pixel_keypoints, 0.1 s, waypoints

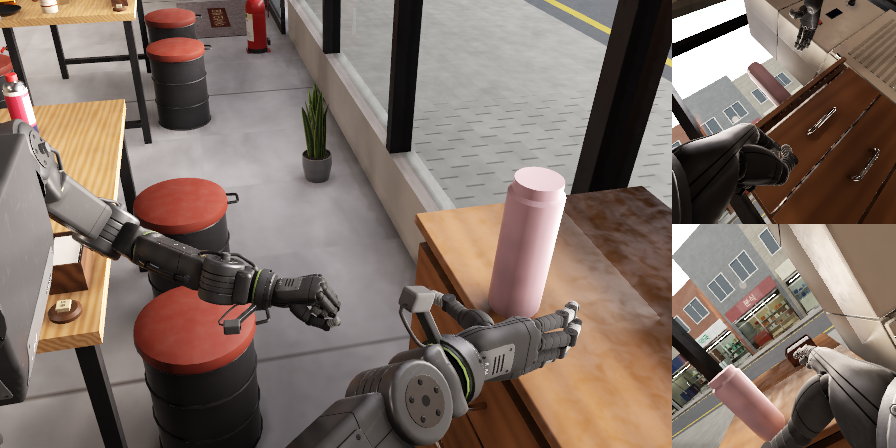R 174 79 668, 15 -39 91, 99 9 -12, 81, tips 13 -31 89, 18 110 90, 3 111 91, -11 111 87, -26 104 72. L 2 162 1023, 69 65 31, -70 52 48, 0, tips 29 -55 85, 17 -35 53, 5 -34 54, -8 -32 49, -18 -32 46. Camera 1601, 1 -83 -56

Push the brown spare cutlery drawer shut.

done
